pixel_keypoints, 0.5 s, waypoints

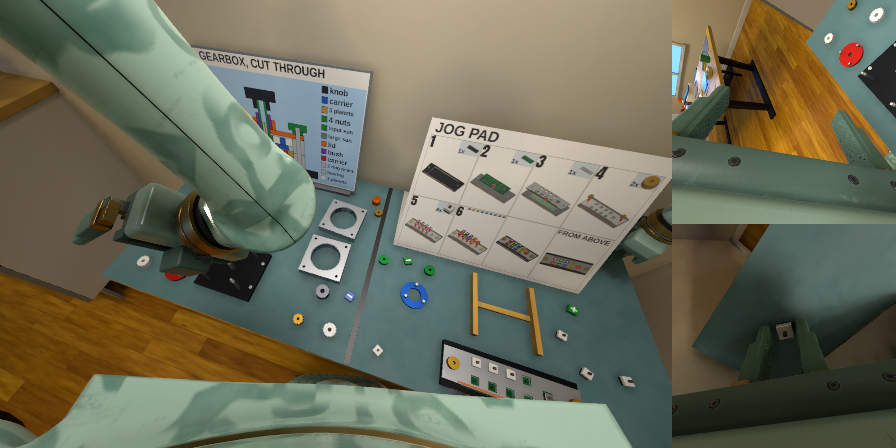R 640 80 577, -1 55 84, -81 49 -33, 26. L -232 29 300, -85 24 47, 53 32 78, 110. Base. Camera 1311, 0 -56 -83

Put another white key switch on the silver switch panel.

R829504472771541470767547484 L371499499 B500500500
